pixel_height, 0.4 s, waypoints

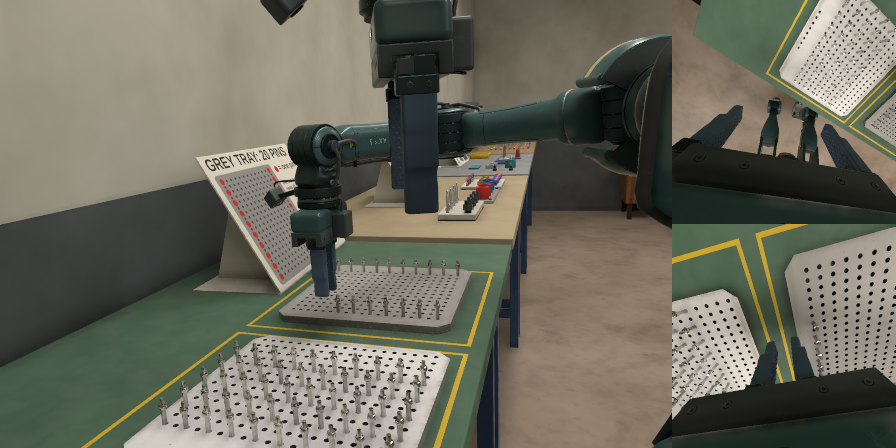R -32 244 765, 1 100 0, 35 0 94, 20. L 53 50 393, 0 100 0, 3 0 100, 110. Base. Camera 319, -1 19 98, 100 7 0

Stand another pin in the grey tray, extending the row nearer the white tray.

R292324070500501501500 B500500500
